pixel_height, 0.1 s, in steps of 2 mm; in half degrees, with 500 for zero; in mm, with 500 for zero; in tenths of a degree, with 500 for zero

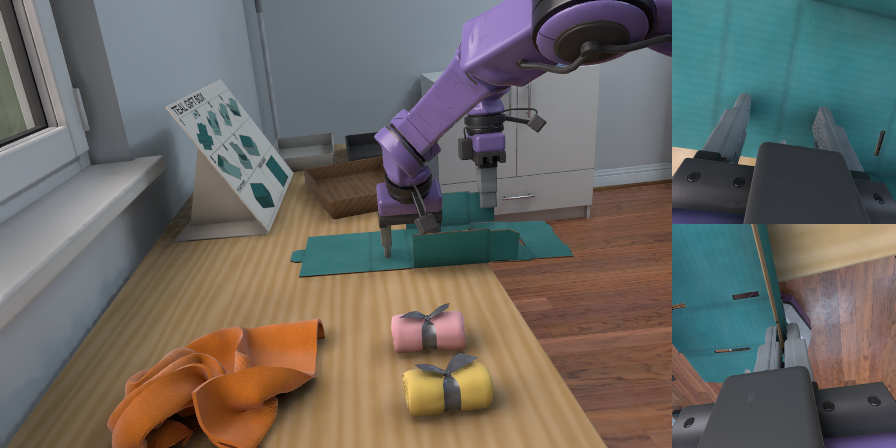R 238 347 964, -1 99 -11, 4 11 99, 8. L 83 373 853, 1 92 40, 100 0 -4, 65. Base. Camera 1172, -4 35 93, 99 11 0

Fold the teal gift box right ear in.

R486199413501510499501 L410248397499500500501 B500500500
